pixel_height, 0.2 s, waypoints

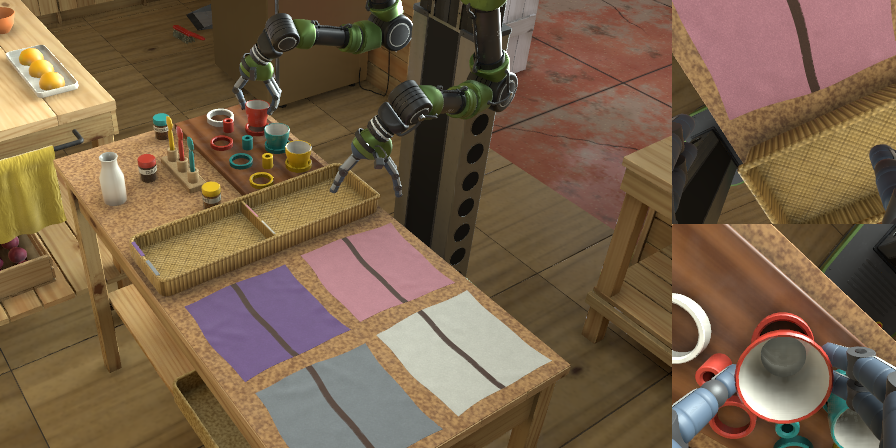R -177 1090 1914, 0 100 0, 98 0 -17, 56, tips 0 -38 145, 12 35 146, -12 36 147. L 107 1057 1495, -5 100 -2, -100 -5 -8, 126, tips 0 75 145, 12 -74 147, -12 -74 147. Base. Camera 1183, 2 61 79, 100 -3 0

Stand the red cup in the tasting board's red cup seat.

R257107089500500500486t500511498i500490499m500490498 B500500500
